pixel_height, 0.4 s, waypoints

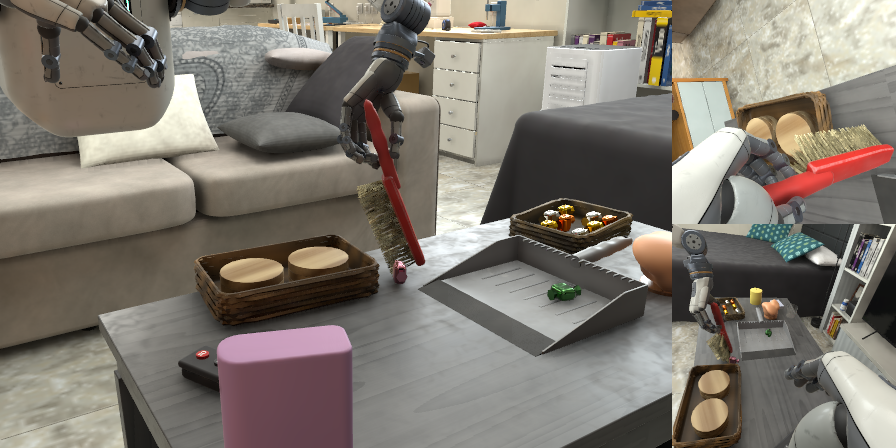R -251 65 717, 8 88 46, 100 -6 -5, 96, tips 15 -12 123, 21 106 124, 4 106 125, -13 107 122, -28 104 102. L 73 221 981, 23 76 -61, 84 -48 -27, 16, tips 21 -36 123, 24 -70 125, 4 -64 122, -12 -79 122, -28 -81 109. Camera 427, 0 32 95, 100 1 0

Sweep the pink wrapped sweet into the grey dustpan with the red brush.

R103067363500501500500 L390156210500504498485t500475488i499513496m501510496r500500500l500499500
